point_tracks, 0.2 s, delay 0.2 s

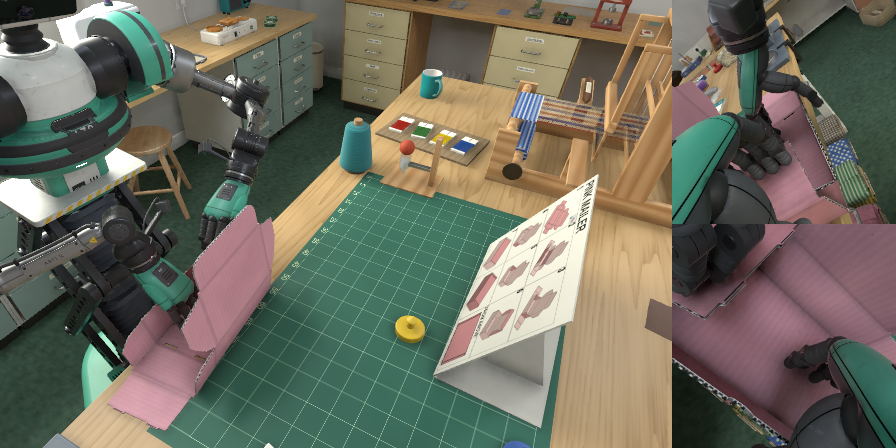R -324 169 881, -28 68 67, 91 42 -5, 85, tips 19 11 125, 21 106 124, 4 117 123, -12 107 121, -28 103 103. L -250 40 946, -9 86 50, 34 -44 83, 50, tips 15 -14 125, 21 -79 125, 4 -79 125, -12 -80 122, -28 -82 109. Base. Camera 1615, 3 -77 -64
0: (175.8, 271.0, 0.800)
1: (150.3, 296.3, 0.883)
2: (197.0, 318.8, 0.878)
3: (0.019, 0.011, 0.125)
4: (0.021, 0.106, 0.124)
5: (0.004, 0.117, 0.123)
6: (-0.012, 0.107, 0.121)
7: (-0.028, 0.103, 0.103)
10: (216.5, 191.4, 0.886)
11: (227.7, 234.1, 0.975)
12: (209.5, 249.5, 0.917)
13: (0.015, -0.014, 0.125)
14: (0.021, -0.079, 0.125)
15: (0.004, -0.079, 0.125)
16: (-0.012, -0.080, 0.122)
17: (-0.028, -0.082, 0.109)
base: (0.000, 0.000, 0.000)

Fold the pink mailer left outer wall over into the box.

0: (178.7, 275.6, 0.803)
1: (151.8, 298.7, 0.885)
2: (194.1, 320.8, 0.884)
3: (0.021, 0.020, 0.125)
4: (0.022, 0.106, 0.124)
5: (0.004, 0.115, 0.124)
6: (-0.012, 0.106, 0.121)
7: (-0.028, 0.104, 0.102)
10: (217.0, 192.1, 0.886)
11: (228.2, 234.7, 0.975)
12: (209.9, 250.1, 0.917)
14: (0.021, -0.080, 0.126)
17: (-0.028, -0.082, 0.110)
